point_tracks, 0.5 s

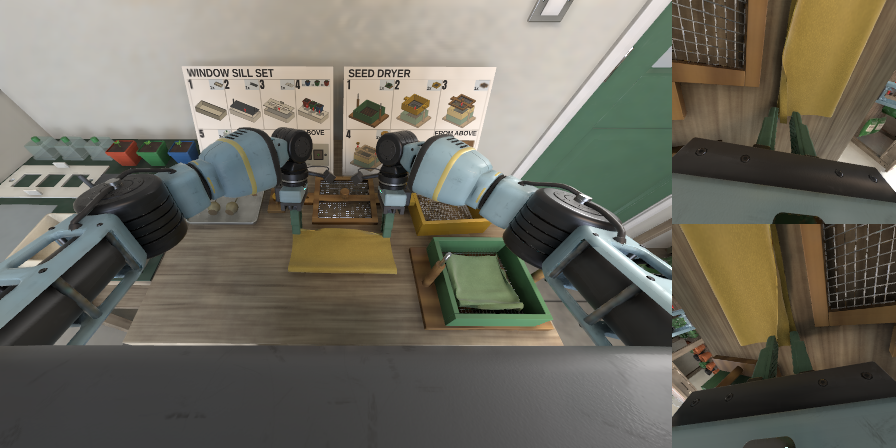R 131 16 622, -2 88 48, 3 -48 88, 19. L -101 8 625, -2 87 48, -3 48 -87, 18. Base. Head 0 54. Camera 542, 0 -59 -81
0: (391.0, 185.4, 0.564)
1: (386.2, 233.0, 0.605)
2: (383.9, 225.5, 0.639)
10: (293.3, 182.2, 0.567)
11: (295.0, 229.7, 0.608)
12: (297.6, 222.5, 0.641)
base: (0.000, 0.000, 0.000)
head: (0.001, 0.942)

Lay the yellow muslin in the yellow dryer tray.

0: (387.4, 172.5, 0.528)
1: (384.5, 224.7, 0.571)
2: (377.0, 211.6, 0.620)
10: (295.8, 180.9, 0.509)
11: (301.0, 233.6, 0.555)
12: (299.9, 219.1, 0.603)
